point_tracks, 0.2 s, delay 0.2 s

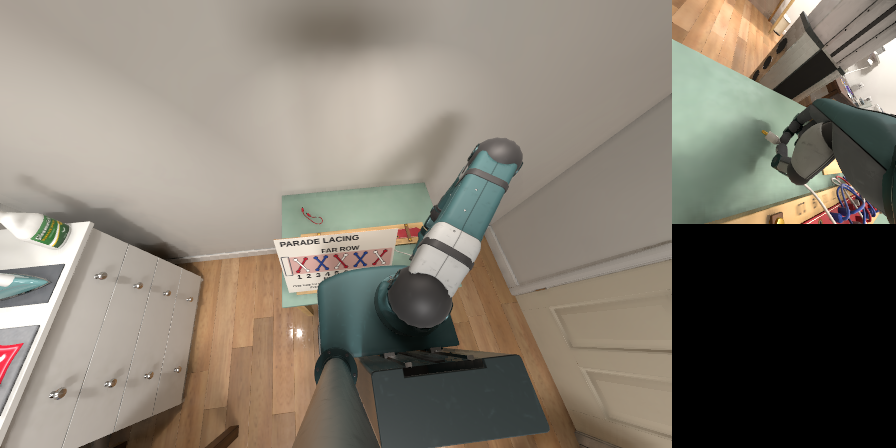R 337 143 975, -9 41 91, -45 79 -41, 0, tips 18 38 107, 20 52 108, 6 44 65. Base. Head -6 63. Camera 965, 0 -45 -89
0: (424.9, 247.3, 0.866)
1: (413.1, 254.0, 0.979)
2: (411.6, 257.9, 0.971)
3: (0.018, 0.038, 0.107)
4: (0.020, 0.052, 0.108)
5: (0.006, 0.044, 0.065)
base: (0.000, 0.000, 0.000)
head: (-0.098, 1.101)

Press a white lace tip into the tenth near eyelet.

0: (428.0, 234.8, 0.827)
1: (411.5, 244.0, 0.936)
2: (411.0, 248.4, 0.926)
3: (0.018, 0.043, 0.104)
4: (0.020, 0.047, 0.105)
5: (0.006, 0.045, 0.063)
